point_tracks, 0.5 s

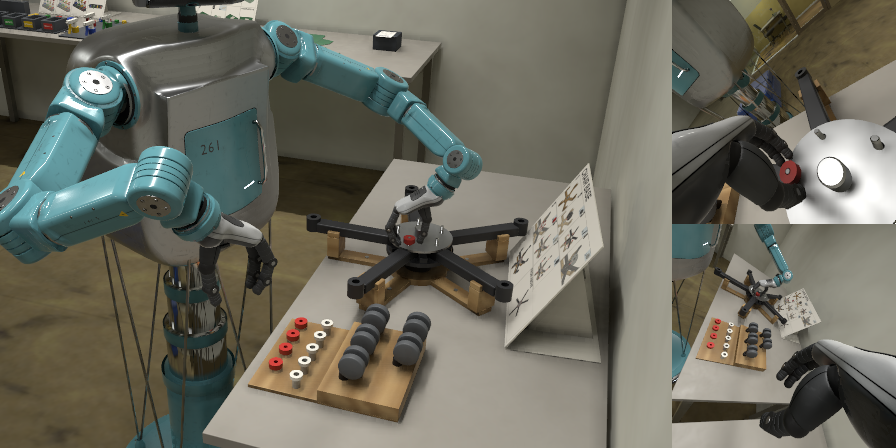R -141 91 1068, -2 89 46, 78 -27 56, 46, tips 15 16 125, 23 77 125, 6 77 126. L 169 33 1764, -2 89 46, 100 -1 5, 36, tips 15 -21 125, 23 -72 125, 7 -72 126. Base. Camera 941, 2 -89 -46
0: (230.9, 211.4, 1.013)
1: (213.8, 295.9, 1.049)
2: (254.3, 280.9, 1.086)
3: (0.015, 0.016, 0.125)
4: (0.023, 0.077, 0.125)
5: (0.006, 0.077, 0.126)
10: (411.1, 190.3, 1.709)
11: (419.8, 237.3, 1.766)
12: (395.9, 237.5, 1.763)
13: (0.015, -0.021, 0.125)
14: (0.023, -0.072, 0.125)
15: (0.007, -0.072, 0.126)
base: (0.000, 0.000, 0.000)

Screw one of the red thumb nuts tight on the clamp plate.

0: (230.9, 211.7, 1.013)
1: (213.7, 296.1, 1.049)
2: (254.2, 281.2, 1.086)
10: (411.5, 190.2, 1.708)
11: (412.3, 233.6, 1.780)
12: (404.0, 241.4, 1.746)
13: (0.015, -0.027, 0.125)
14: (0.023, -0.068, 0.126)
15: (0.007, -0.066, 0.126)
